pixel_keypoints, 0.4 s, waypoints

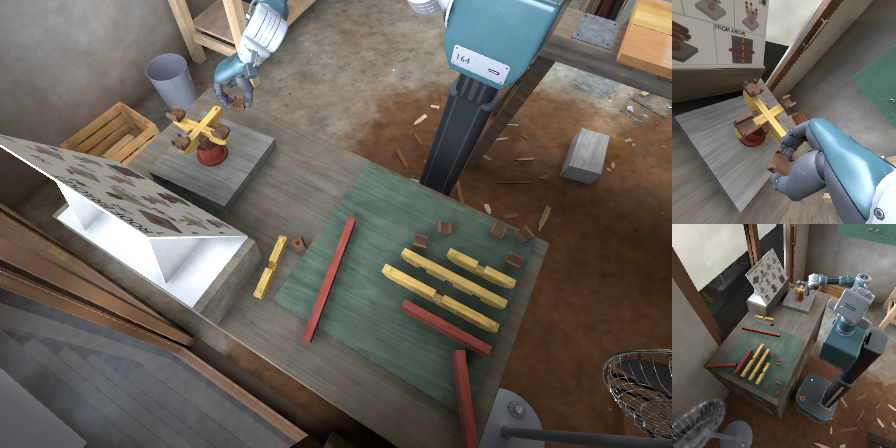R -250 -312 925, 0 47 88, -100 -8 5, 29, tips 14 24 124, 24 68 125, 6 68 125, -10 42 56, -22 41 51. Base. Camera 1707, 0 -47 -88

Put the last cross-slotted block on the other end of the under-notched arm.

R358243500380307498368302503t501513497i499494498m500493498r500500500l501499501 B500500500
